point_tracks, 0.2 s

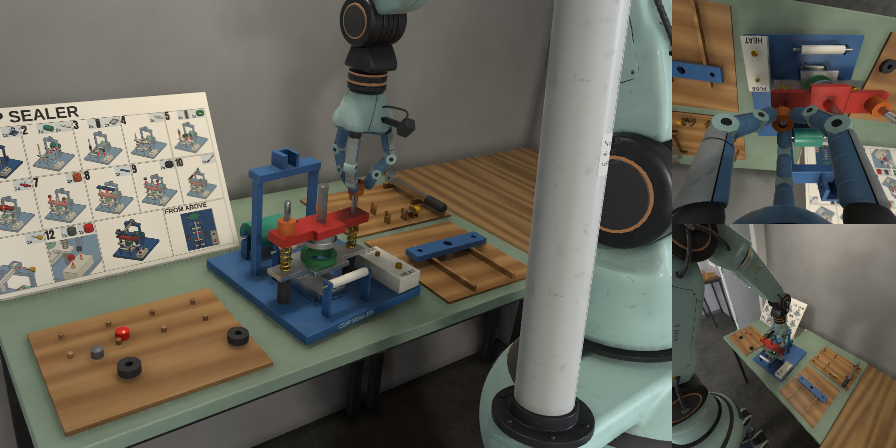R 34 -70 1024, -8 90 43, -98 2 -21, 19, tips 0 -18 146, 14 8 146, -16 10 146. Base. Camera 571, 7 -90 -43
0: (363.4, 107.7, 0.972)
1: (367.8, 180.1, 1.028)
2: (344.3, 180.1, 1.020)
3: (0.000, -0.018, 0.146)
4: (0.014, 0.008, 0.146)
5: (-0.016, 0.010, 0.146)
base: (0.000, 0.000, 0.000)

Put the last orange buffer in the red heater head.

0: (363.5, 108.9, 0.973)
1: (363.5, 181.2, 1.027)
2: (349.0, 181.2, 1.022)
3: (0.000, -0.008, 0.142)
4: (0.001, 0.003, 0.140)
5: (-0.003, 0.002, 0.139)
